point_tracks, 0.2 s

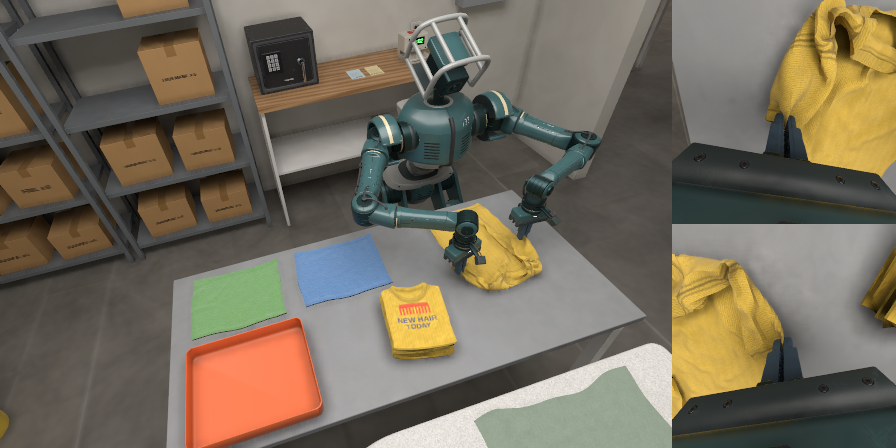R 401 148 1241, 11 73 68, -85 43 -32, 3. L 634 39 1303, 7 74 67, -97 20 -12, 3. Base. Camera 1818, -9 -73 -68
0: (462.7, 243.1, 1.160)
1: (461.0, 267.1, 1.245)
2: (455.8, 270.3, 1.237)
10: (530.7, 207.6, 1.222)
11: (517.9, 235.1, 1.301)
12: (524.2, 233.7, 1.304)
base: (0.000, 0.000, 0.000)

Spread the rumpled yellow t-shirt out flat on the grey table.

0: (462.6, 241.8, 1.150)
1: (460.9, 266.1, 1.234)
2: (456.3, 269.0, 1.228)
10: (535.2, 205.5, 1.210)
11: (522.1, 233.4, 1.290)
12: (527.7, 232.4, 1.292)
